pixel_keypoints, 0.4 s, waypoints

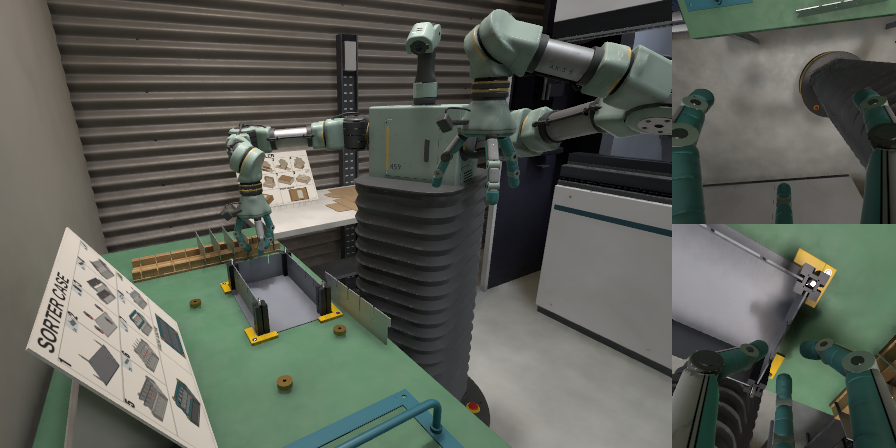R -214 63 1006, 5 96 29, -42 -24 88, 37, tips 0 -27 147, 23 14 147, -23 13 147. L 264 -70 669, 3 95 32, -79 -17 58, 142, tips 0 82 147, 71 -41 147, -71 -41 147. Base. Camera 472, -3 -95 -32

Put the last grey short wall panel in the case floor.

R421449568421514562426503570t500500500i500500500m501501500 L649340501 B500500500
